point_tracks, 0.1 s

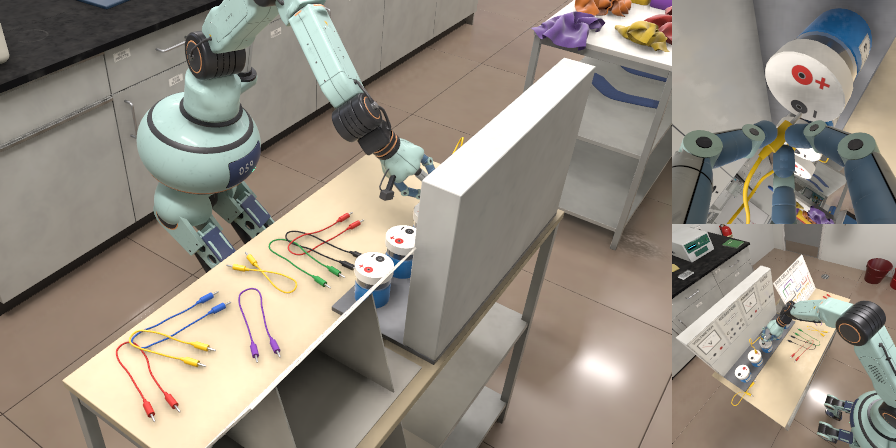R 204 -72 1476, 65 52 55, -43 -34 84, 9, tips 0 -15 146, 9 5 144, -11 7 146. Base. Camera 984, 2 -79 -61
0: (397.1, 156.1, 1.410)
1: (435.1, 190.9, 1.464)
2: (427.6, 186.7, 1.489)
3: (0.000, -0.015, 0.146)
4: (0.009, 0.005, 0.144)
5: (-0.011, 0.007, 0.146)
base: (0.000, 0.000, 0.000)

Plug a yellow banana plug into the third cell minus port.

0: (399.0, 158.6, 1.409)
1: (436.0, 192.5, 1.467)
2: (430.8, 189.6, 1.483)
3: (0.000, -0.012, 0.145)
4: (0.008, 0.004, 0.144)
5: (-0.009, 0.002, 0.144)
